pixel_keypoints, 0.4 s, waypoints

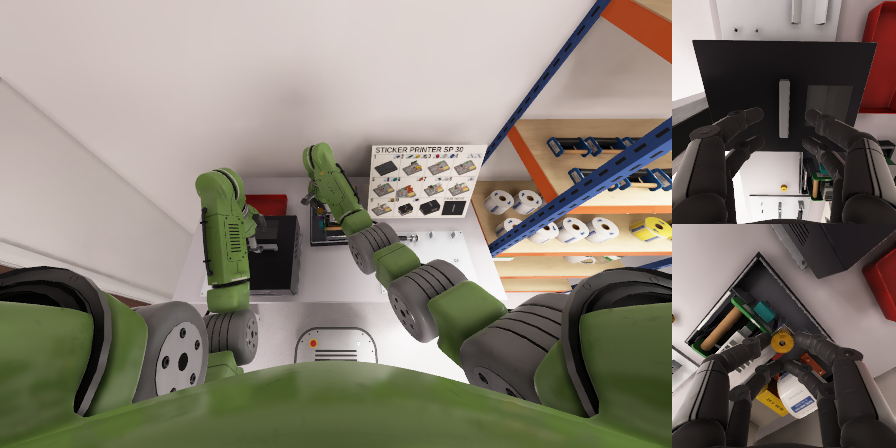R -51 -63 860, -1 49 87, -79 -54 30, 23, tips 18 -21 147, 18 18 146, -18 7 147, -18 -8 147. L -253 46 710, 0 50 87, 0 -87 50, 46, tips 18 31 147, 18 -31 146, -18 -31 147, -18 31 146. Base. Head 0 60. Camera 827, 0 -50 -87

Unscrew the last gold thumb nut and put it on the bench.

R484445501488476504483472497t500507497i500491498m500492496r500508496 L406491500422505503418536496t500500500i500499500m500499500r500500500 B500500500
